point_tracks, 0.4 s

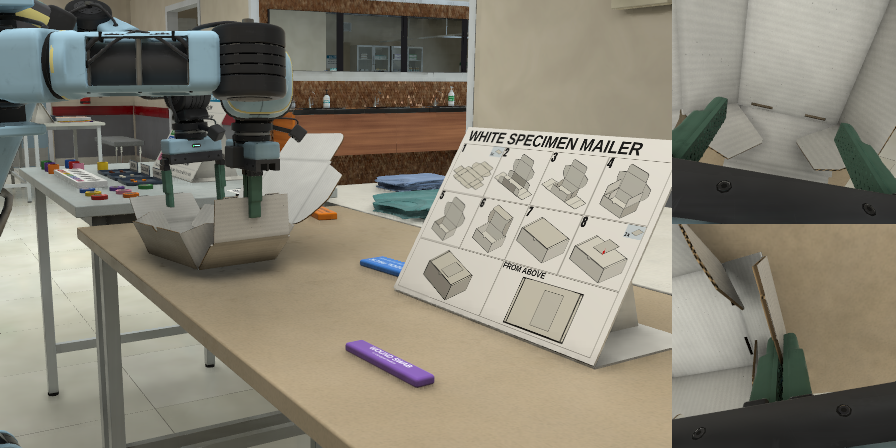R -144 -24 1345, -1 98 18, 56 15 -81, 2. L -283 -53 1563, 5 98 18, -83 14 -54, 99. Base. Camera 331, 0 -98 -17
0: (251.0, 140.1, 1.323)
1: (249.0, 208.5, 1.354)
2: (255.0, 210.2, 1.336)
10: (190.0, 137.3, 1.542)
11: (166.9, 200.5, 1.531)
12: (221.7, 193.4, 1.595)
base: (0.000, 0.000, 0.000)

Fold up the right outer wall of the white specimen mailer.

0: (250.9, 140.1, 1.323)
1: (249.2, 208.6, 1.353)
2: (254.7, 210.1, 1.336)
10: (182.2, 138.0, 1.568)
11: (158.7, 200.2, 1.559)
12: (213.7, 192.7, 1.626)
